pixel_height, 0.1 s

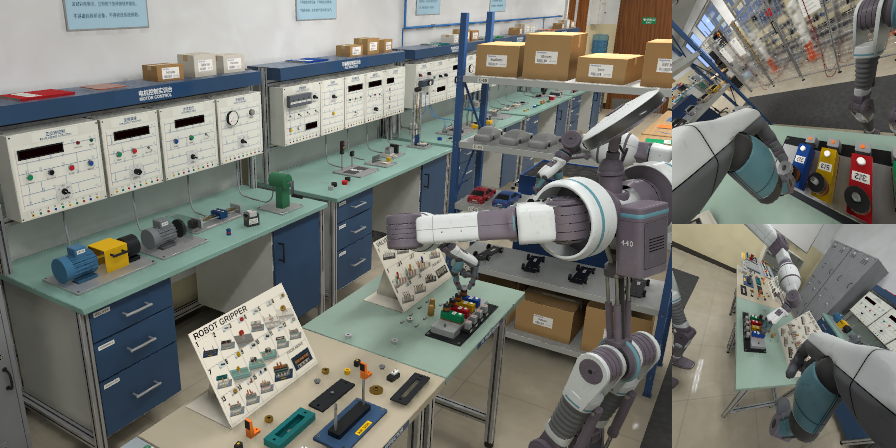R 882 785 2517, 0 100 0, -93 0 -36, 22, tips 24 29 133, 25 88 135, 9 54 92. L 503 1057 2239, 0 100 0, -98 0 -17, 9, tips 22 -36 152, 24 -77 155, 9 -55 88. Base. Camera 1169, 0 34 94, 100 0 0

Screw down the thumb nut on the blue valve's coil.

R546197384500500500501t500500500i500500500m500499500 L464284111500500500491t498485497i505516495m500500500 B500500500
